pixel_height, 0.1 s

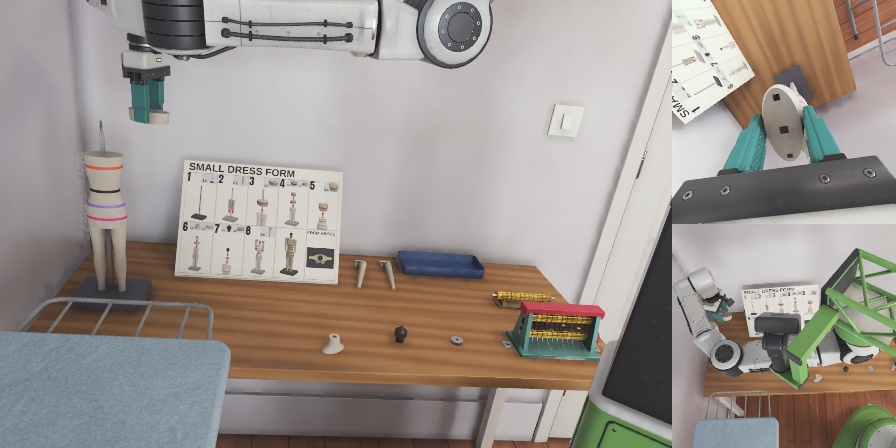R -355 243 1071, 0 100 0, -21 0 -98, 44. Base. Camera 683, 4 38 92, 99 -10 0

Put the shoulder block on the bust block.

R124102456500483500490 B500500500
